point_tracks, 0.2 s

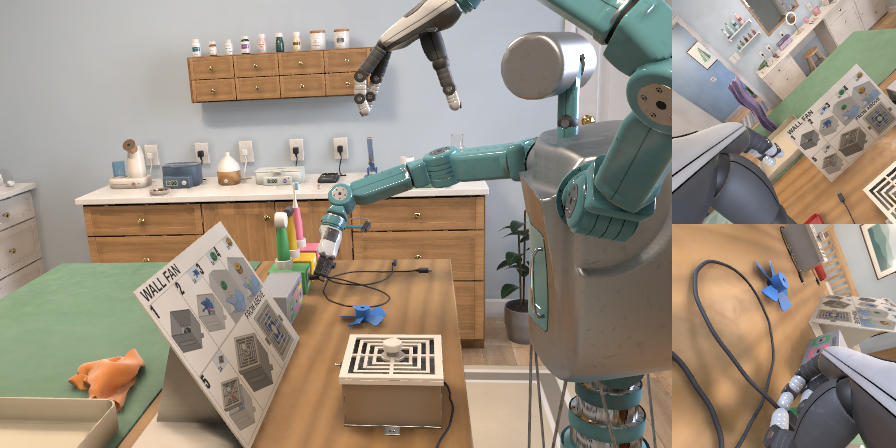R -40 144 1688, -29 92 28, -14 25 -96, 0, tips 19 37 106, 20 52 108, 6 44 69. L 98 -161 871, 5 97 25, 99 -1 -14, 96, tips 15 12 123, 21 -106 124, 4 -106 125. Base. Camera 580, -5 -97 -25
0: (332.8, 236.5, 1.654)
1: (320.2, 277.6, 1.697)
2: (318.9, 280.1, 1.678)
3: (0.019, 0.037, 0.106)
4: (0.020, 0.052, 0.108)
5: (0.006, 0.044, 0.069)
10: (406.8, 7.8, 0.841)
11: (453.0, 100.5, 0.862)
12: (365.4, 104.0, 0.879)
13: (0.015, 0.012, 0.123)
14: (0.021, -0.106, 0.124)
15: (0.004, -0.106, 0.125)
base: (0.000, 0.000, 0.000)

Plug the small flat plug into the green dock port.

0: (330.2, 236.5, 1.652)
1: (317.4, 277.4, 1.696)
2: (316.1, 280.0, 1.677)
3: (0.018, 0.045, 0.102)
4: (0.021, 0.043, 0.102)
5: (0.006, 0.044, 0.068)
10: (405.2, 8.4, 0.841)
11: (451.6, 100.9, 0.863)
12: (364.1, 104.6, 0.880)
